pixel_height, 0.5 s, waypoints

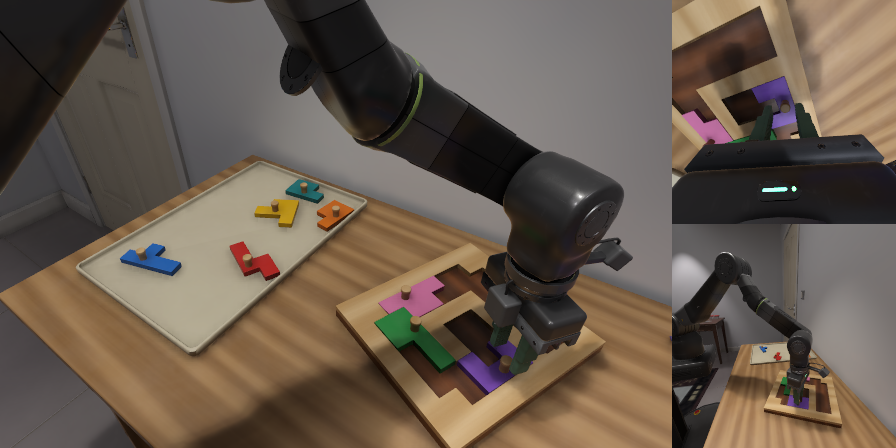R 212 449 330, 1 100 1, 28 1 -96, 32. Base. Camera 513, -1 60 80, 100 2 0

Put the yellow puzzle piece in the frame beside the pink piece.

R393263078499495501500 B500500500
